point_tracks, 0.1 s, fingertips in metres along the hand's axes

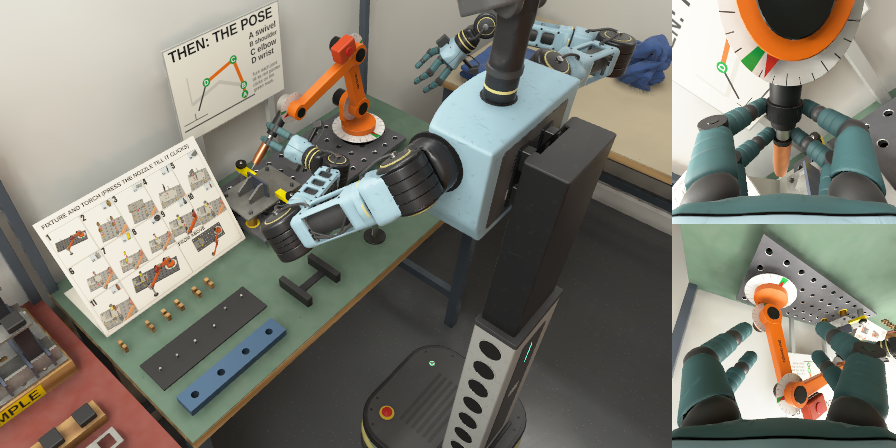R 243 -410 1629, -67 47 58, -13 69 -71, 65, tips 19 -41 131, 19 41 131, -19 41 131, -19 -40 131. L -166 -231 1520, -74 -47 48, 46 16 87, 28, tips 18 22 130, 19 -22 130, -19 -17 130, -19 15 129. Base. Camera 1987, -1 -71 -70
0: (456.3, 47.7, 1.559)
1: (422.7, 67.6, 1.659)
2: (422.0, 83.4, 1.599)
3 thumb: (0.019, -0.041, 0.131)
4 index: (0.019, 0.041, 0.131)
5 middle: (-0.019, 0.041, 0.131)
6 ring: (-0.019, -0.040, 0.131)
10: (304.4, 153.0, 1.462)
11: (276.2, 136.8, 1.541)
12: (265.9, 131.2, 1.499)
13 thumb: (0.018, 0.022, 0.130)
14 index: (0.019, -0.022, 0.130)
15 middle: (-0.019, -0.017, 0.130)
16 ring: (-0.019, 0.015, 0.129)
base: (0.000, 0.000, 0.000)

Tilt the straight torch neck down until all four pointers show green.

0: (456.3, 47.5, 1.559)
1: (422.7, 67.4, 1.659)
2: (422.0, 83.3, 1.598)
3 thumb: (0.019, -0.041, 0.130)
4 index: (0.019, 0.042, 0.131)
5 middle: (-0.019, 0.042, 0.131)
10: (308.7, 154.4, 1.477)
11: (279.6, 136.4, 1.549)
12: (271.5, 135.1, 1.522)
13 thumb: (0.018, -0.002, 0.119)
14 index: (0.019, 0.014, 0.111)
15 middle: (-0.019, 0.014, 0.112)
16 ring: (-0.019, -0.010, 0.116)
base: (0.000, 0.000, -0.001)
